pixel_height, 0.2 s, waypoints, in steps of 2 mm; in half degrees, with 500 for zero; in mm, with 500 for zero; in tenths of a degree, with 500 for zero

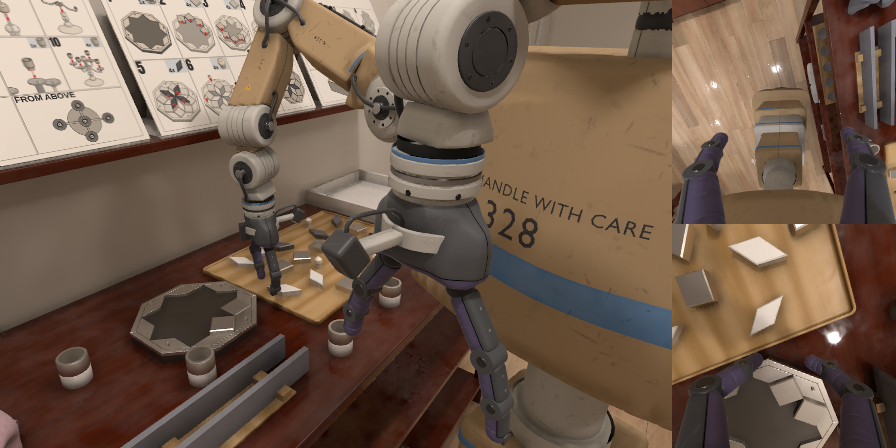R -130 452 753, 3 100 5, 49 2 -87, 48, tips 0 -33 146, 0 32 146. L 66 245 280, 0 100 0, -64 0 77, 126, tips 0 75 146, 0 -74 147. Base. Camera 1276, 0 40 92, 100 -1 0

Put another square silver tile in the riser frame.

R277274413499518501502t500500500i500500500 L414364516500500500500 B500500500
